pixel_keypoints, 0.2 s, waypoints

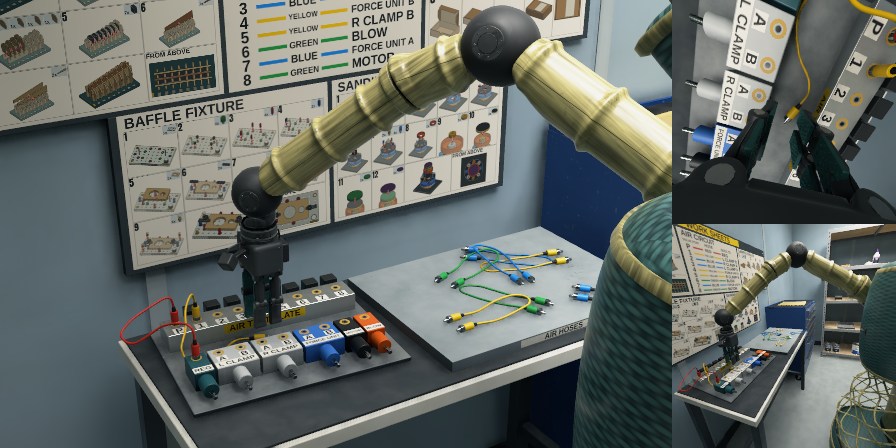R -131 154 1737, 1 90 43, -46 -38 80, 29. Base. Camera 931, -2 -91 -41

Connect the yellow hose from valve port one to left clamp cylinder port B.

R417543495423641499413620498 B500500500
